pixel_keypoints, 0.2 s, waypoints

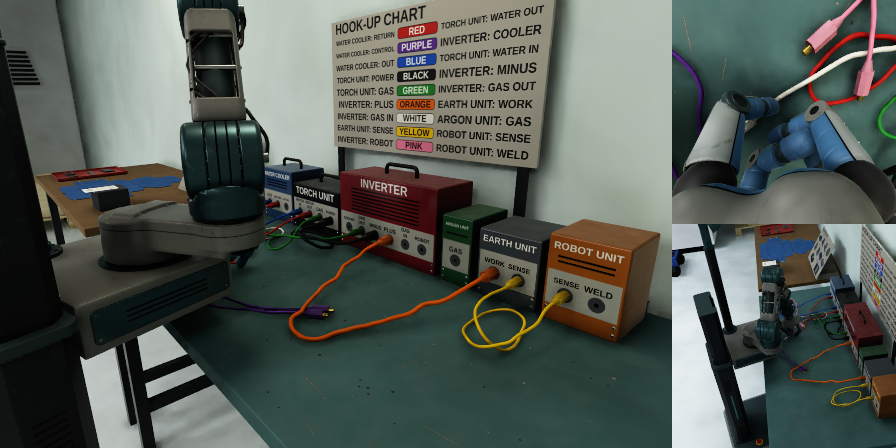R -248 90 1022, -5 88 46, 94 -11 31, 24, tips 0 -22 157, -12 0 129, 0 22 157, 23 0 97. Base. Camera 391, -2 -96 -28

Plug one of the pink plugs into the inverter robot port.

R391489501383558500405554502t500500500i500500500m500500500r500500502 B500500500
